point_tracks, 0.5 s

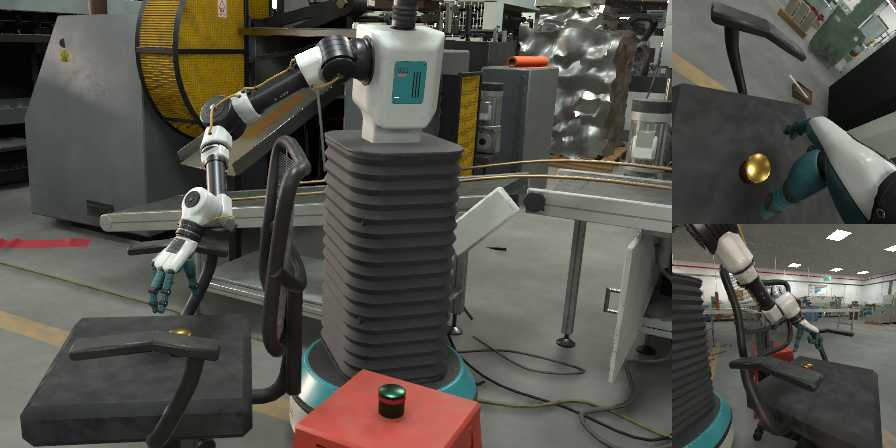R -358 170 1536, -3 96 26, -50 21 -84, 96, tips 15 -13 123, 23 106 124, 6 106 125, -10 40 66, -21 39 60. Camera 1165, 3 -97 -26
0: (174.9, 247.6, 1.504)
1: (193.9, 290.8, 1.584)
2: (157.9, 306.4, 1.487)
3: (0.015, -0.013, 0.123)
4: (0.023, 0.106, 0.124)
5: (0.006, 0.106, 0.125)
6: (-0.010, 0.040, 0.066)
7: (-0.021, 0.039, 0.060)

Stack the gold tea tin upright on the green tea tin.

0: (175.5, 261.6, 1.510)
1: (194.4, 304.0, 1.590)
2: (158.8, 320.3, 1.493)
5: (0.007, 0.107, 0.125)
7: (-0.022, 0.039, 0.060)
